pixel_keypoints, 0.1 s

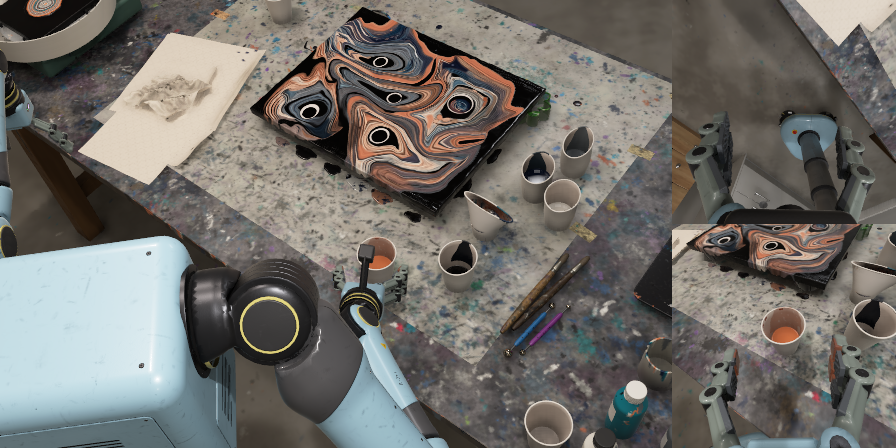R 64 88 1416, 16 -33 93, 99 8 -14, 94. L -567 -132 1512, 11 58 81, 99 -14 -4, 104. Camera 2124, -11 -58 -81

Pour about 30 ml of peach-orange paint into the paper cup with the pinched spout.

R526615498501567498567576498 L175330500
